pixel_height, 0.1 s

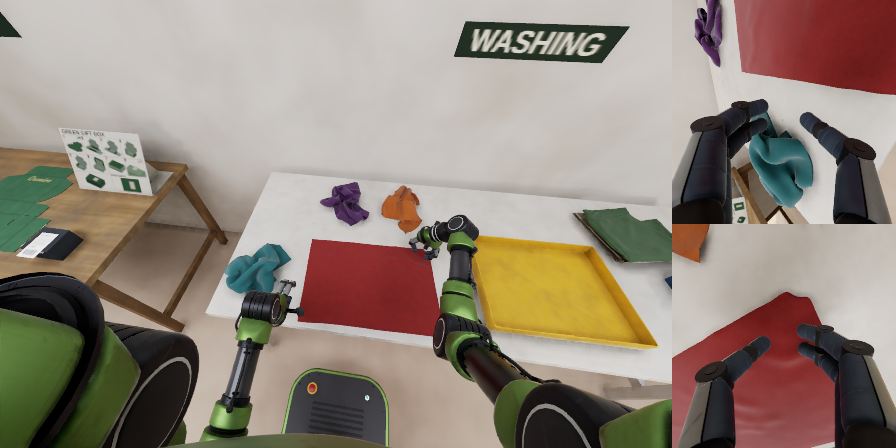R 348 816 490, 3 100 7, 87 0 -49, 29, tips 0 -24 146, 12 22 146, -12 23 147. L -162 781 307, 14 67 73, -12 74 -66, 35, tips 0 26 145, 12 -25 146, -12 -25 146. Base. Head 8 52. Camera 862, 0 79 61, 100 0 0

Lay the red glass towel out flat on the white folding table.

R420252039498520501514t500494500i500507500m500506500 L288291081t500500500i500500500m500499500 B500500500
